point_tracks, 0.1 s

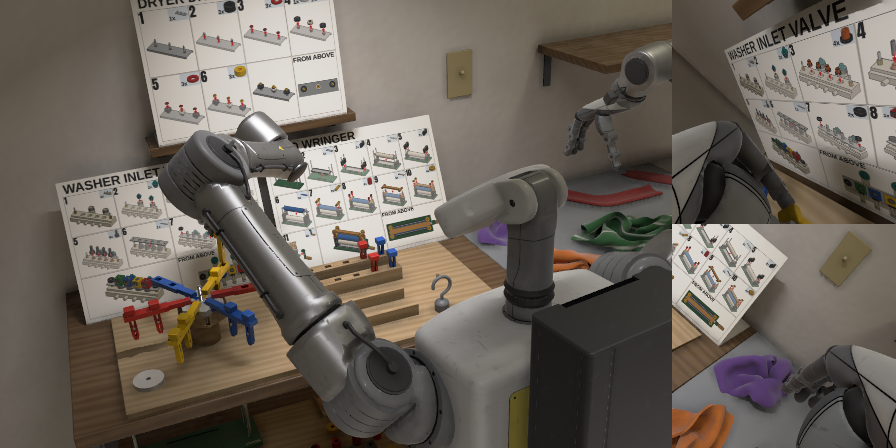R 528 -139 1563, 8 90 42, -46 -34 82, 104, tips 9 -10 133, 25 112 135, 7 113 135, -11 113 131. L -239 13 1539, 4 92 39, 98 4 -18, 4, tips 16 -35 134, 18 -63 135, 7 -49 67, -11 -47 60. Base. Camera 826, -8 -90 -42
0: (594.9, 99.3, 1.513)
1: (613.8, 164.1, 1.513)
2: (569.7, 148.0, 1.614)
3: (0.009, -0.010, 0.133)
4: (0.025, 0.112, 0.135)
5: (0.007, 0.113, 0.135)
6: (-0.011, 0.113, 0.131)
10: (211.5, 173.6, 1.492)
11: (223.3, 229.6, 1.537)
12: (211.9, 229.1, 1.541)
13: (0.016, -0.035, 0.134)
14: (0.018, -0.063, 0.135)
15: (0.007, -0.049, 0.067)
16: (-0.011, -0.047, 0.060)
base: (0.000, 0.000, 0.000)

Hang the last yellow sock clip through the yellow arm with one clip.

0: (594.8, 99.2, 1.513)
1: (613.7, 164.1, 1.513)
2: (569.6, 148.0, 1.614)
10: (209.1, 175.1, 1.490)
11: (221.5, 230.5, 1.537)
12: (212.0, 230.5, 1.540)
13: (0.021, -0.064, 0.121)
14: (0.022, -0.035, 0.122)
15: (0.007, -0.048, 0.067)
